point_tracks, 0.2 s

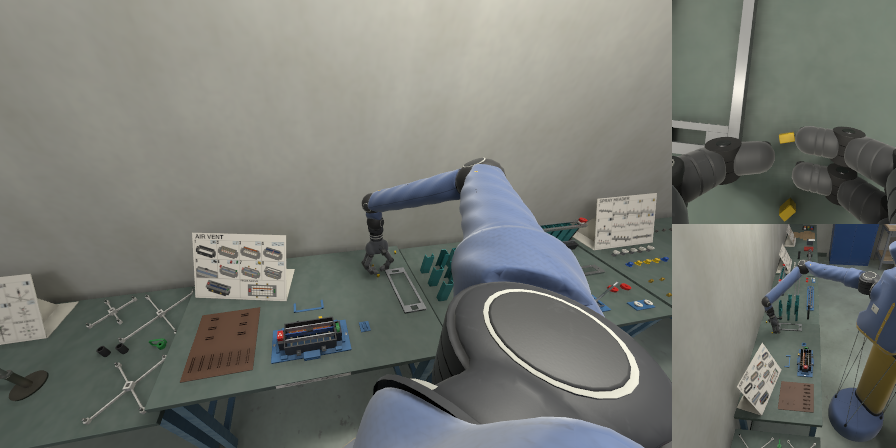R 211 234 1116, 12 93 36, -97 18 -15, 14, tips 0 -19 158, 15 18 159, -15 18 160. Base. Camera 879, 0 -80 -60
0: (376.0, 248.6, 1.073)
1: (380.6, 269.3, 1.118)
2: (374.2, 270.7, 1.113)
3: (0.000, -0.019, 0.158)
4: (0.015, 0.018, 0.159)
5: (-0.015, 0.018, 0.160)
base: (0.000, 0.000, 0.000)

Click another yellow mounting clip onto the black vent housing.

0: (375.5, 250.9, 1.079)
1: (380.2, 271.2, 1.124)
2: (373.8, 272.7, 1.120)
3: (0.000, -0.018, 0.158)
4: (0.015, 0.018, 0.160)
